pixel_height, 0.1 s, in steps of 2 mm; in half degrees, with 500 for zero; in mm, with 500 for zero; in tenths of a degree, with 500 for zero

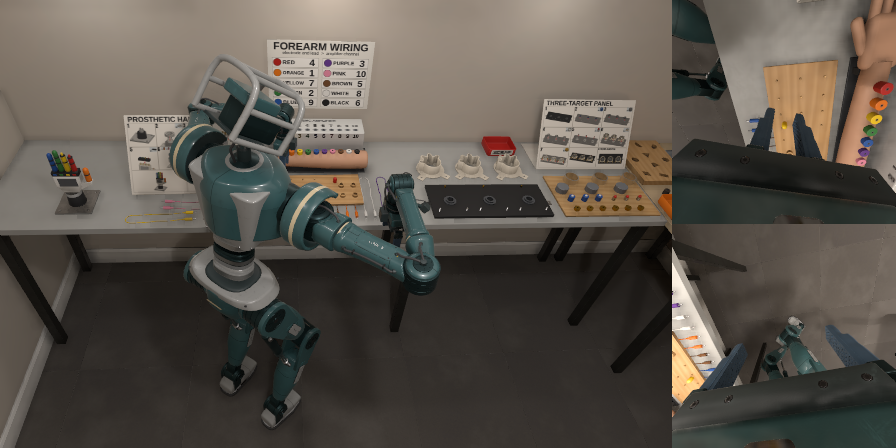R 239 1098 1060, 0 100 0, 15 0 -99, 110. L -120 1140 1450, 0 100 0, 22 0 98, 27. Base. Camera 2120, 4 71 71, 100 -6 0

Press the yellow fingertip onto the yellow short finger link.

R389235511 L294168478500500499500 B500500500
